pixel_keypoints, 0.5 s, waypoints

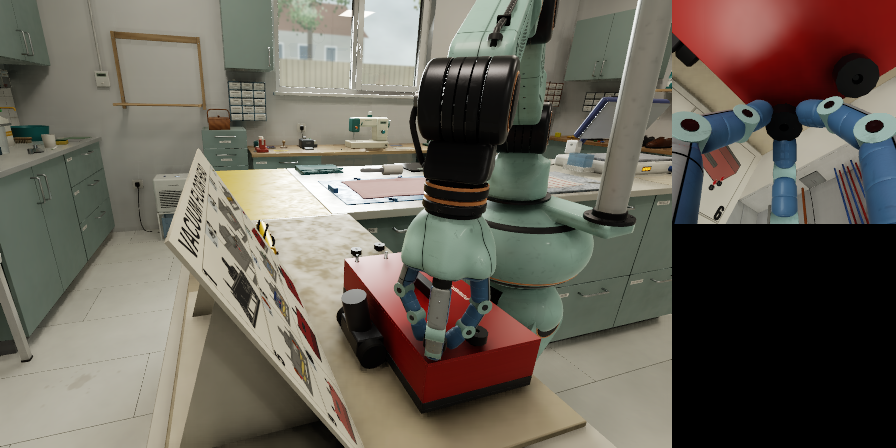R 112 127 398, -2 94 33, 64 27 -72, 19, tips 0 -17 146, 15 9 146, -15 9 146. Base. Camera 353, 2 -94 -33

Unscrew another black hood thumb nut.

R610517503588667461607662545t500514493i486487492m514491492 B500500500
